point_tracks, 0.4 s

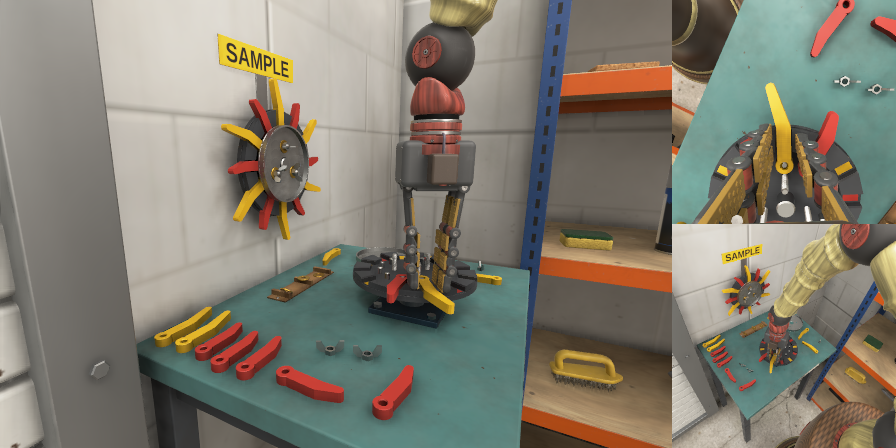R 127 68 500, 0 98 21, -100 1 -4, 26. Base. Camera 260, 0 -98 -21
0: (431.4, 185.6, 0.475)
1: (442.8, 271.9, 0.501)
2: (410.2, 272.3, 0.499)
base: (0.000, 0.000, 0.000)

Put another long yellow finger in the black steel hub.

0: (386.2, 173.3, 0.469)
1: (399.4, 261.6, 0.493)
2: (367.9, 261.0, 0.496)
